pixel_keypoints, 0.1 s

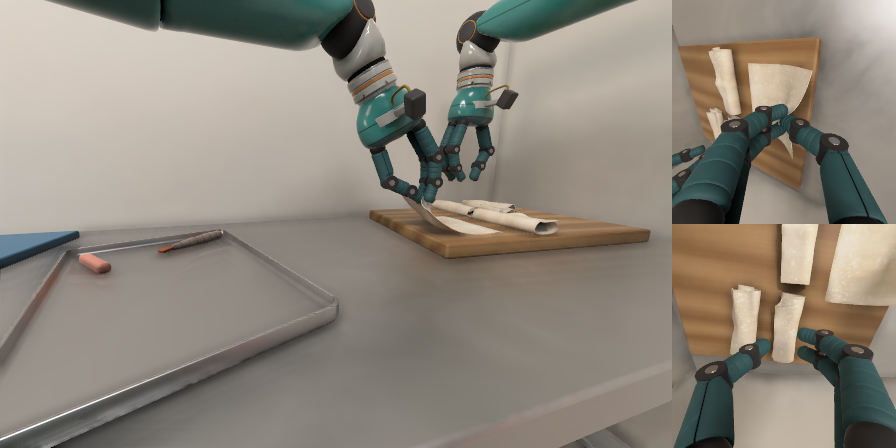R 251 -99 511, 0 98 21, -93 8 -37, 29, tips 0 -24 146, 12 23 146, -12 23 146. L 124 -46 386, 48 83 28, -86 51 -7, 0, tips 0 4 146, 12 -4 147, -12 -4 147. Base. Head -18 12. Camera 958, 0 -98 -21

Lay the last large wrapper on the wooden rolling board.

R634323500638422502617422498t500500500i500500500m500501500 L544346498573466499585456499t500492496i500507497m500507497 B500500500
